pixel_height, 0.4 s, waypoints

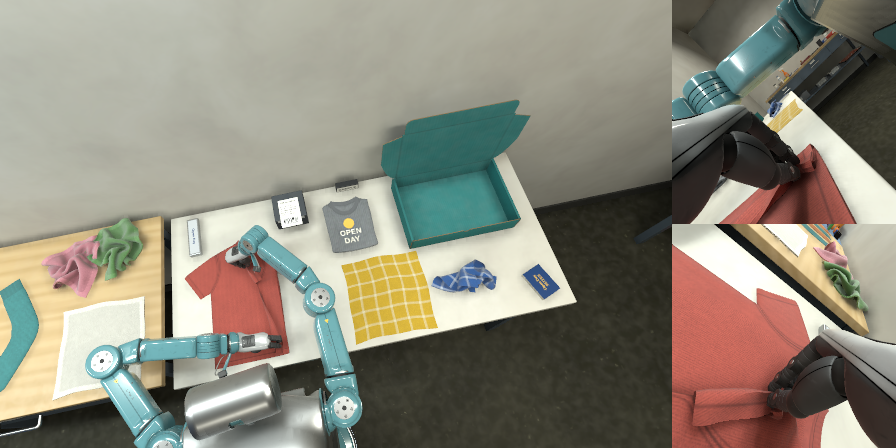R -402 1317 463, 9 100 -1, -100 9 3, 0, tips 14 36 125, 21 48 125, 3 47 125. L -265 1317 183, 46 88 9, -87 47 -17, 0, tips 15 -40 125, 22 -52 126, 5 -51 125. Base. Camera 1344, -5 90 42, 100 5 0

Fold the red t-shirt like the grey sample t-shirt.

R242265022500502500500t504533484i497478488m502492496 L273344024500500500500t504466483i497524488m500510495 B500500500
